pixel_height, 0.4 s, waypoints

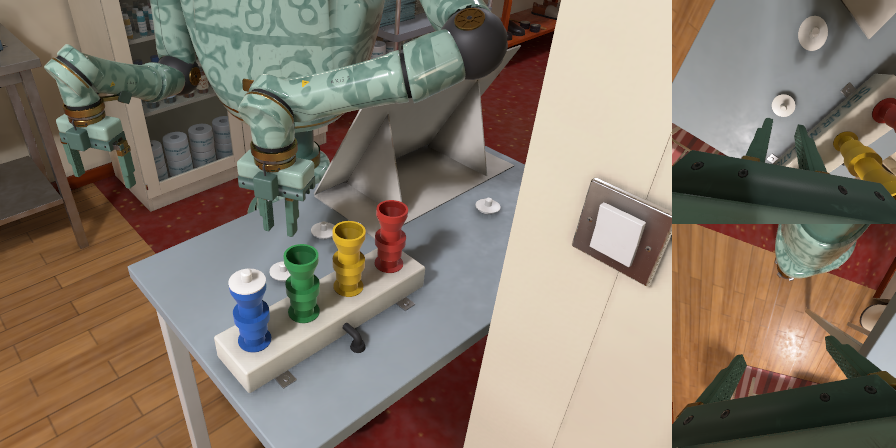R -453 591 960, 0 100 0, 94 0 -35, 110. L -94 566 761, 0 100 -1, 93 0 -38, 32. Base. Camera 675, 0 60 80, 100 1 0

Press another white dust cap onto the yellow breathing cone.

R103174084 L280229098500500500500 B500500500
